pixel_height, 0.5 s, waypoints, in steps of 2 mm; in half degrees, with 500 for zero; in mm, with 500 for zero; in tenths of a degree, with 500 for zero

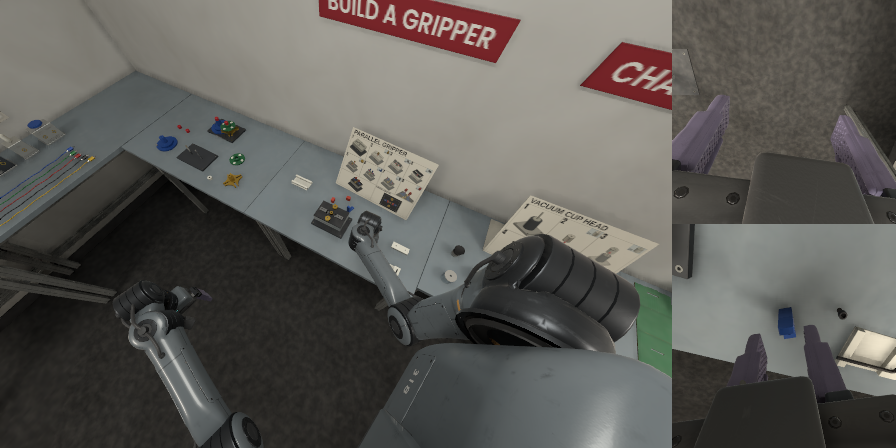R 117 906 360, 0 100 0, 100 0 -1, 36. L -440 734 74, 0 100 0, 64 0 77, 94. Base. Camera 1851, 0 89 45, 100 0 0

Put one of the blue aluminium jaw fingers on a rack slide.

R361247452500501500500 L192310558 B500500500
